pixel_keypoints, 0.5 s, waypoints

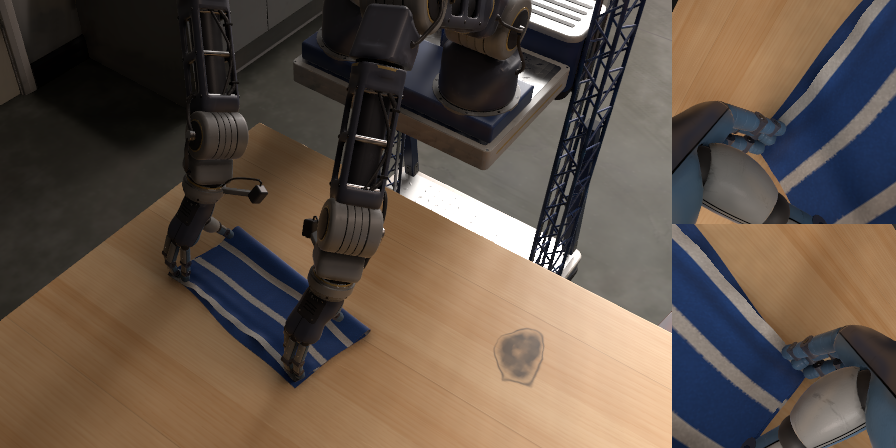R -210 49 1380, 16 55 82, -70 65 -30, 81, tips 13 -11 103, 18 88 105, 3 89 105, -11 90 102. L -32 171 1265, 17 55 82, 70 -66 29, 81, tips 13 11 103, 18 -88 105, 3 -90 105, -10 -90 102. Camera 1910, 1 -70 -72

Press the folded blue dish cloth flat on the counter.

R350430473393476475345534469t500501500i500501500m500500499r500500500 L468563469505599472455668466t500499500i500499500m500500500r500501500
